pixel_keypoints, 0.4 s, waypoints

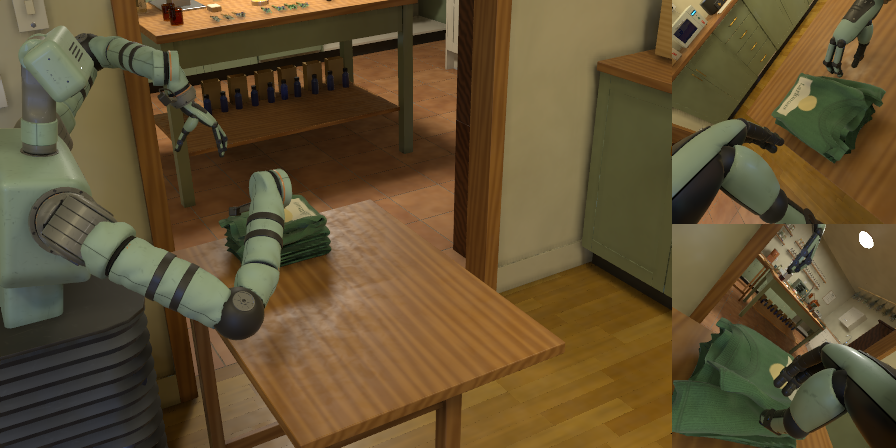R -142 -6 1728, 3 72 69, -6 -69 72, 26, tips 12 20 104, 18 59 106, 4 59 105. L -314 -170 1822, -18 92 34, -96 -9 -27, 81, tips 13 11 103, 18 -89 104, 3 -90 105. Base. Camera 903, -5 -89 -45

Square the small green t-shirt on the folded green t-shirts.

R430429497435504495436480498t500496500i500504500m500504500 L371314500t500500500i500500500m500501500 B500500500
